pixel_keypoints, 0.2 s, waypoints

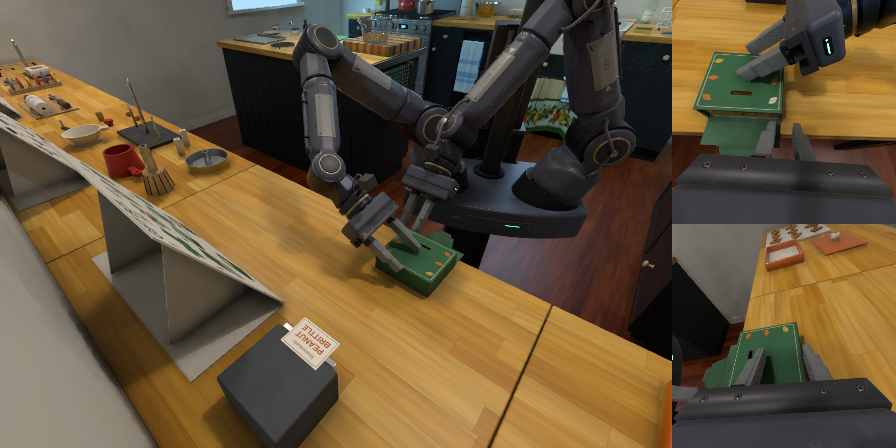R 134 60 634, 69 72 -9, -66 58 -48, 53. L 167 -2 736, -44 90 8, -72 -40 57, 23. Base. Camera 1374, -3 -78 -62

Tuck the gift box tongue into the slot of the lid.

R525481504577532503557564507 L607423498574489509588499499 B500500500
